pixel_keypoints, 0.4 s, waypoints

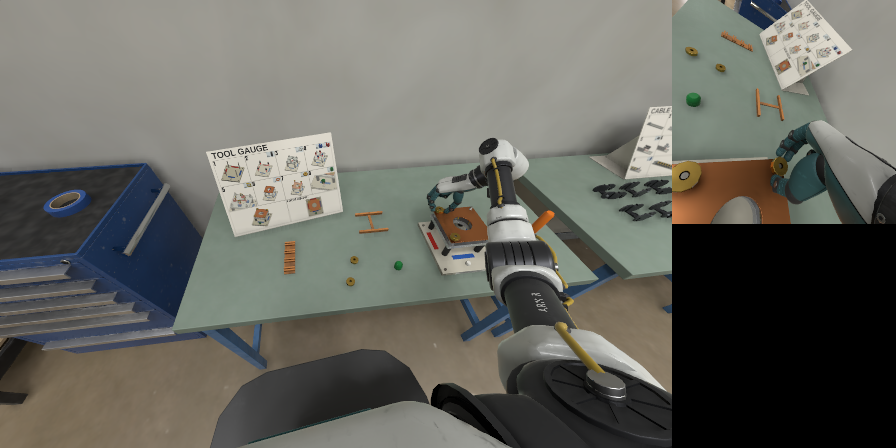R 354 -53 760, 0 66 75, -90 -33 29, 27, tips 15 26 124, 23 67 126, 6 67 125, -10 40 66, -21 39 60. Base. Head -12 48. Camera 1502, 0 -66 -75

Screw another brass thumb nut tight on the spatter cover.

R615434502607477505597474499t501503499i500494499m500496499r500500500l500500499 B500500500
